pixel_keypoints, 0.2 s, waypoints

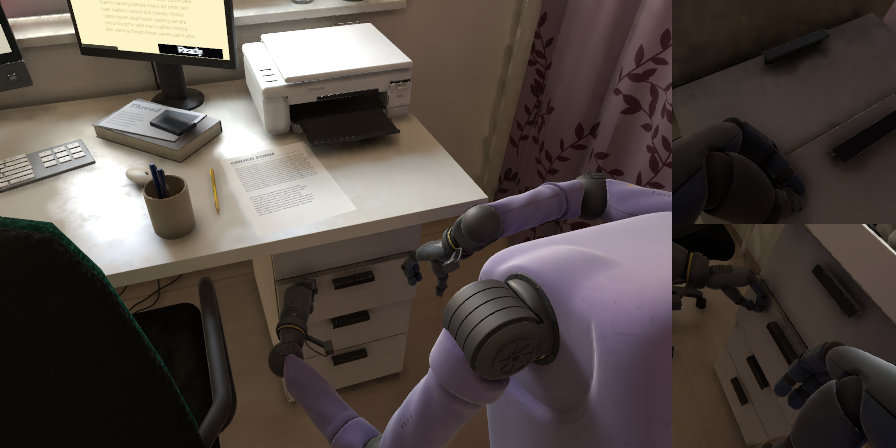R 187 123 1040, 5 85 53, -70 -34 62, 44, tips 17 10 106, 26 70 106, 7 70 106. L -59 158 1163, 17 -6 98, 6 100 5, 0, tips 17 -35 105, 26 -42 106, 7 -42 106. Camera 977, 0 -77 -64

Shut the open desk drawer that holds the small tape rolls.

R593515500603599498576577501t500500500i500500500m500500500 L460611509473601508472588508t500493497i500503499m500501500
